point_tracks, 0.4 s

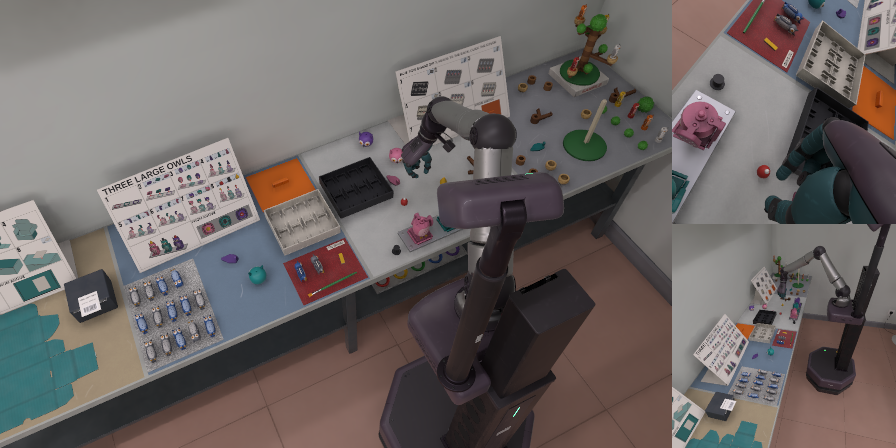R 266 -161 1769, 31 50 81, -90 43 8, 8, tips 15 30 125, 15 63 125, 7 44 74, -10 40 66, -21 39 59. Base. Camera 1526, -5 -58 -81
0: (412.1, 148.6, 1.672)
1: (423.9, 169.8, 1.768)
2: (415.7, 173.7, 1.770)
3: (0.015, 0.030, 0.125)
4: (0.015, 0.063, 0.125)
5: (0.007, 0.044, 0.074)
6: (-0.010, 0.040, 0.066)
7: (-0.021, 0.039, 0.059)
base: (0.000, 0.000, 0.000)

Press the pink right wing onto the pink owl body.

0: (411.1, 138.0, 1.701)
1: (415.0, 164.2, 1.797)
2: (406.4, 163.1, 1.803)
3: (0.015, 0.031, 0.124)
4: (0.015, 0.062, 0.126)
5: (0.007, 0.043, 0.073)
